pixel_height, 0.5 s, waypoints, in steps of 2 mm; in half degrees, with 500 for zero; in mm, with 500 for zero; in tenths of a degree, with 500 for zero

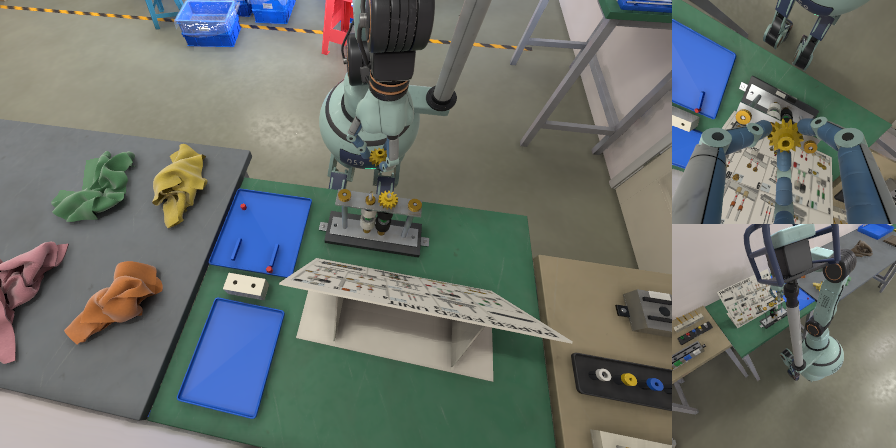R 71 470 410, 0 100 0, 98 0 -21, 34, tips 0 -24 146, 23 13 147, -22 13 146. Base. Camera 1484, -2 88 48, 100 3 0

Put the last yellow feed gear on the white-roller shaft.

R378153507500500500485t500508497i489495496m512493494 B560483500
